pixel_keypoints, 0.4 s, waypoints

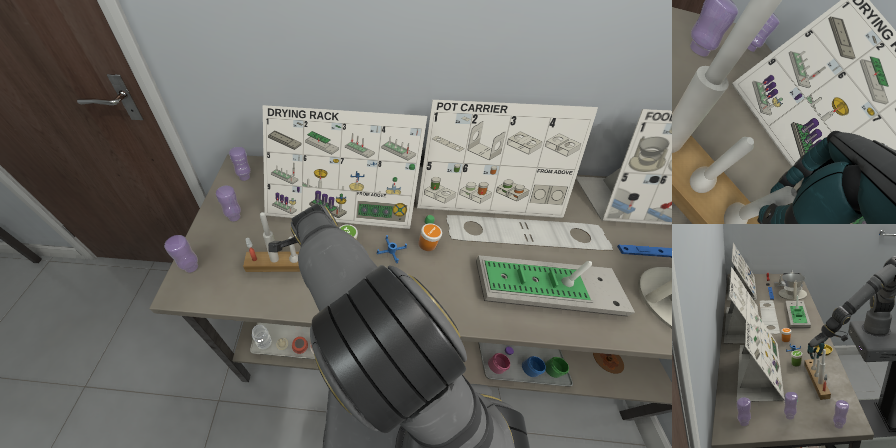R -54 45 728, 0 64 77, -5 -76 64, 3, tips 13 28 105, 13 50 106, 6 37 62. Base. Head 5 50. Camera 680, 0 -64 -77

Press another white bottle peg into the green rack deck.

R473475500476531503476523497t504530485i506471483m500500497 B500500500 E500500
